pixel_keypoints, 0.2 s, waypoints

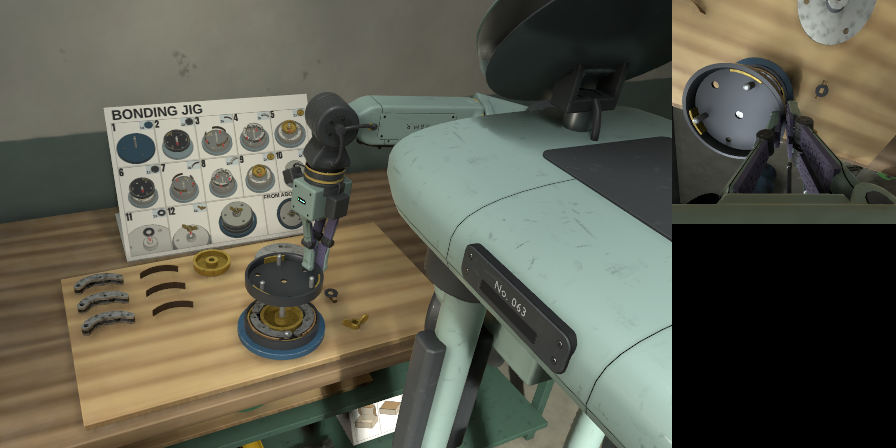R -39 58 1031, -13 87 48, 71 -25 66, 5. Base. Camera 726, 8 -85 -52

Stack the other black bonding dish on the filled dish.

R485455501472553502480548498 B500500500
